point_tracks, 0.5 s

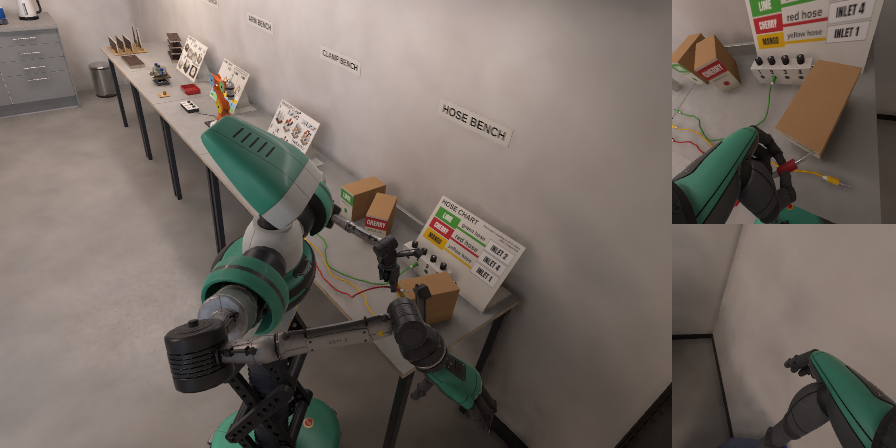R 201 318 780, -6 80 59, 97 19 -17, 96, tips 15 -12 123, 21 106 124, 4 106 125, -13 107 122, -28 104 102. L 203 233 1527, 5 97 25, -21 26 -94, 2, tips 18 -34 106, 18 -57 108, 6 -45 63, -10 -43 56, -22 -41 51. Base. Camera 1259, 6 -81 -59
0: (463.9, 360.5, 0.709)
1: (415.7, 393.9, 0.790)
2: (481.7, 411.0, 0.770)
3: (0.015, -0.012, 0.123)
4: (0.021, 0.106, 0.124)
5: (0.004, 0.106, 0.125)
6: (-0.013, 0.107, 0.122)
7: (-0.028, 0.104, 0.102)
10: (392.7, 257.3, 1.497)
11: (393.2, 291.3, 1.516)
12: (393.7, 288.8, 1.537)
13: (0.018, -0.034, 0.106)
14: (0.018, -0.057, 0.108)
15: (0.006, -0.045, 0.063)
16: (-0.010, -0.043, 0.056)
17: (-0.022, -0.041, 0.051)
base: (0.000, 0.000, 0.000)

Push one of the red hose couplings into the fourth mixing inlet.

0: (463.8, 359.9, 0.709)
1: (415.7, 393.4, 0.790)
2: (481.7, 410.6, 0.770)
10: (393.5, 239.2, 1.581)
11: (399.4, 271.8, 1.589)
12: (397.9, 270.5, 1.609)
13: (0.020, -0.050, 0.097)
14: (0.022, -0.041, 0.097)
17: (-0.021, -0.040, 0.052)
base: (0.000, 0.000, -0.001)
